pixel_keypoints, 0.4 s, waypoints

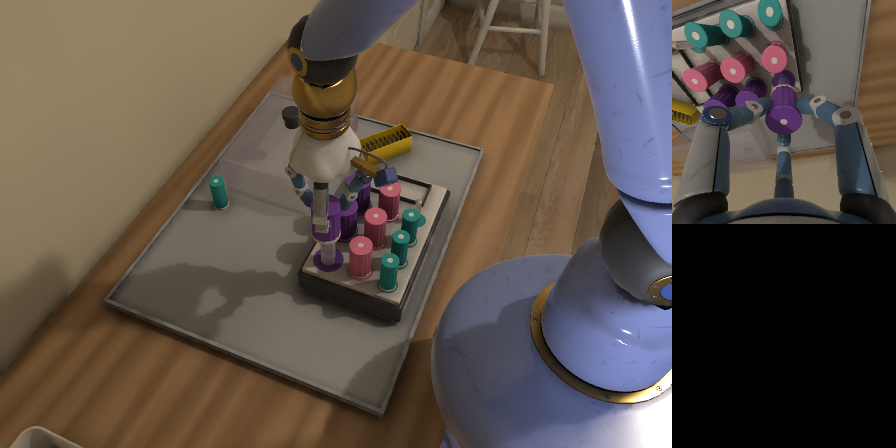R -13 -22 794, 0 63 77, -92 30 -25, 35, tips 0 -25 146, 21 12 146, -23 14 146. Base. Camera 780, -1 -64 -77

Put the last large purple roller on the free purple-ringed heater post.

R488388513504477509477490514t500514495i482489491m518490492 B500500500
